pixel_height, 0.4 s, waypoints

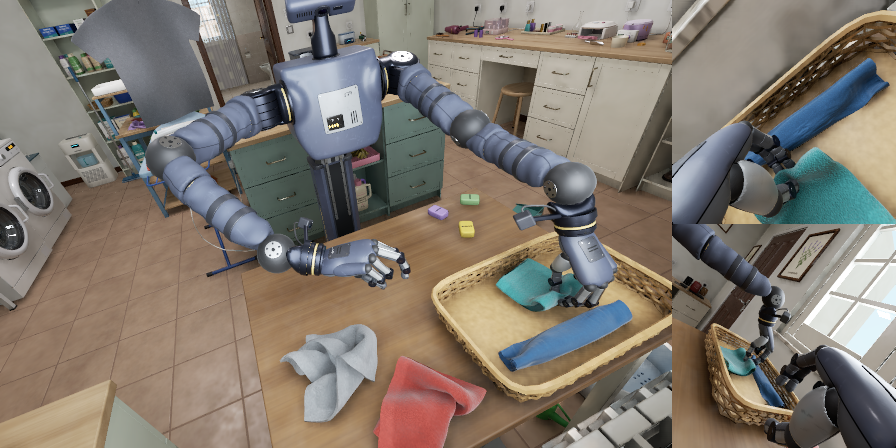R 36 455 424, 64 76 -9, 76 -64 -10, 40, tips 15 19 124, 24 74 125, 6 75 125, -10 40 66, -22 39 59. L 360 538 411, -7 98 20, -34 -21 92, 9, tips 17 -36 124, 23 -61 125, 6 -60 125, -10 -42 61, -21 -40 56. Base. Camera 584, -9 59 80, 99 15 0

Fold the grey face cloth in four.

R390276128500500500499t500500500i499499500m501500500r500499499l500500500 L565292055491500497524t497512501i500491500m500490500r500501503l500500504 B500500500
